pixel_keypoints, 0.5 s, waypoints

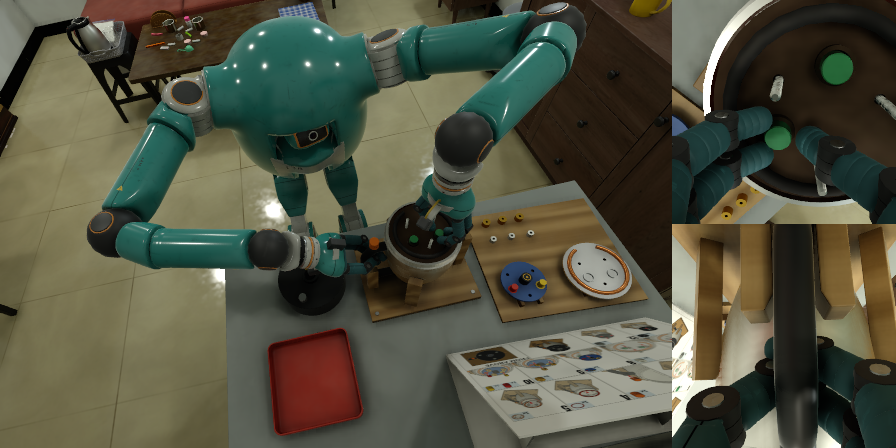R 88 71 721, 88 11 46, -18 -82 54, 0, tips 0 14 137, 12 -2 141, -12 -5 141. L 195 11 661, 11 52 85, -73 -53 42, 13, tips 0 16 145, 12 -15 147, -12 -14 146. Base. Camera 784, -11 -53 -84

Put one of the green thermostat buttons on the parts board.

R488546496540558497538545497t500518484i500484490m500486491 L611451499596503496605512504t500496500i500504500m500503500 B500500500
